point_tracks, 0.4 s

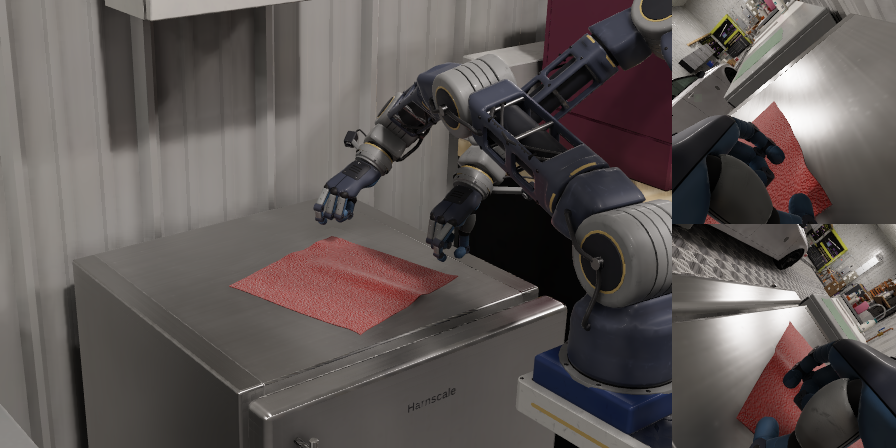R 177 57 1752, -15 97 21, -61 8 -78, 21, tips 14 16 90, 14 62 92, 5 37 62, -8 33 56. L -9 0 1886, -27 91 31, 59 -9 80, 21, tips 13 -16 90, 14 -62 91, 5 -36 62, -9 -34 55. Camera 745, 1 -93 -38
0: (461.0, 184.6, 1.726)
1: (454.9, 258.0, 1.768)
2: (441.0, 260.7, 1.736)
3: (0.014, 0.016, 0.090)
4: (0.014, 0.062, 0.092)
5: (0.005, 0.037, 0.062)
6: (-0.008, 0.033, 0.056)
10: (348.9, 156.6, 1.849)
11: (336.6, 221.8, 1.902)
12: (322.3, 224.1, 1.869)
13: (0.013, -0.016, 0.090)
14: (0.014, -0.062, 0.091)
15: (0.005, -0.036, 0.062)
16: (-0.009, -0.034, 0.055)

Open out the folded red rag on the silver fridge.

0: (451.4, 197.9, 1.722)
1: (449.2, 268.8, 1.771)
2: (436.1, 273.6, 1.744)
3: (0.014, 0.018, 0.090)
4: (0.014, 0.058, 0.092)
5: (0.005, 0.037, 0.063)
10: (341.5, 167.2, 1.848)
11: (337.2, 231.1, 1.907)
12: (324.1, 235.5, 1.881)
13: (0.014, -0.020, 0.090)
14: (0.015, -0.058, 0.091)
15: (0.005, -0.036, 0.063)
16: (-0.009, -0.034, 0.056)
